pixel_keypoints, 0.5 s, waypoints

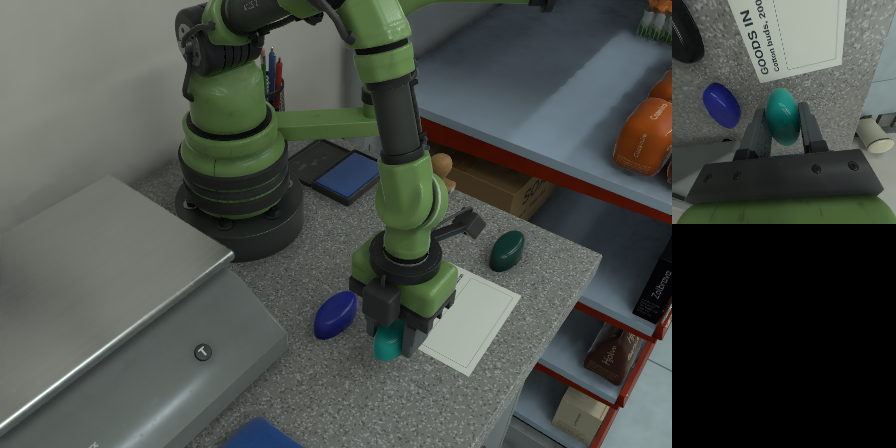R 66 112 660, 0 75 66, 79 41 -46, 35. Camera 578, 0 -75 -66

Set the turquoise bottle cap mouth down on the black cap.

R556406639534514619564537629
